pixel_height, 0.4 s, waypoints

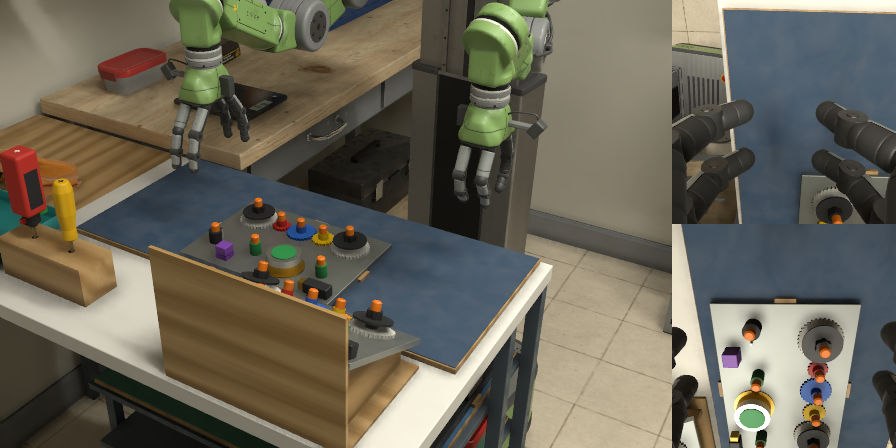R -217 617 1324, 0 100 -1, 50 0 86, 126, tips 18 -71 147, 18 71 147, -18 71 147, -18 -71 146. L 229 640 1208, 0 100 0, -53 0 -85, 40, tips 19 28 147, 18 -28 147, -18 -28 146, -18 28 146. Base. Camera 793, 0 50 86, 100 1 0

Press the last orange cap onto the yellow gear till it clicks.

R207145178500504501499t500500500i500500500m500500500r500500500 L481188154501500500499t500500500i500499500m500499500r500500500 B500500500
